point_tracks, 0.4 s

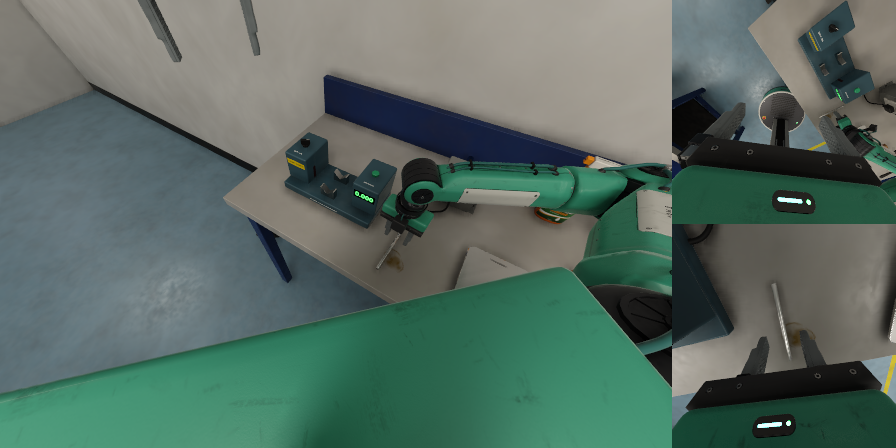R 170 32 621, 0 56 83, 80 49 -34, 46. L -188 -274 348, 0 56 83, 98 -18 12, 110. Camera 608, 0 -56 -83
0: (407.7, 207.8, 0.522)
1: (385.8, 228.6, 0.633)
2: (407.1, 240.8, 0.610)
10: (165.8, -84.7, 0.248)
11: (256.8, 43.3, 0.356)
12: (169.5, 50.1, 0.340)

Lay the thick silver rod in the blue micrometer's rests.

0: (401.7, 216.6, 0.551)
1: (383.5, 236.2, 0.659)
2: (400.1, 245.8, 0.641)
10: (165.6, -84.7, 0.248)
11: (256.7, 43.2, 0.355)
12: (169.4, 50.1, 0.340)
